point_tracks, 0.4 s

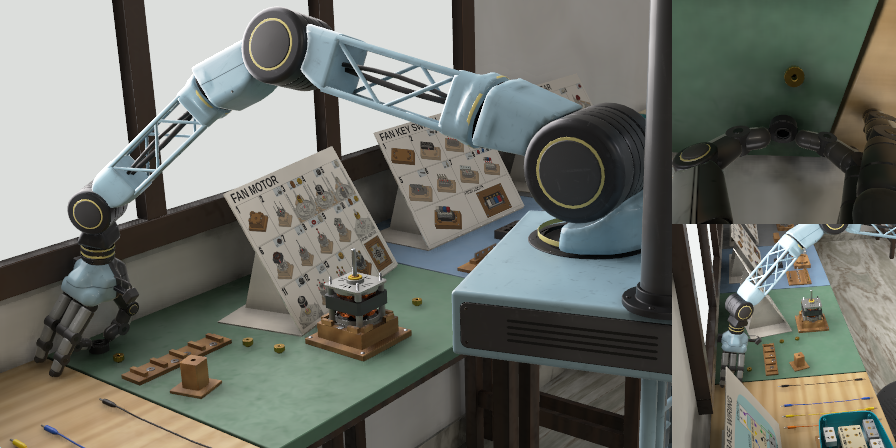R -441 219 1831, -10 91 41, -66 24 -71, 30, tips 0 -29 158, 30 108 170, 0 24 160, -30 99 174. Base. Camera 1524, -6 -96 -29
0: (96.6, 284.4, 1.782)
1: (107.2, 337.3, 1.848)
2: (84.9, 346.1, 1.813)
3: (0.000, -0.029, 0.158)
4: (0.030, 0.108, 0.170)
5: (0.000, 0.024, 0.160)
6: (-0.030, 0.099, 0.174)
base: (0.000, 0.000, 0.000)

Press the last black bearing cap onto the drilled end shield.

0: (96.8, 283.9, 1.781)
1: (104.6, 337.8, 1.843)
2: (89.0, 344.2, 1.819)
3: (0.000, -0.021, 0.155)
4: (0.030, 0.101, 0.173)
5: (0.000, 0.012, 0.155)
6: (-0.030, 0.096, 0.176)
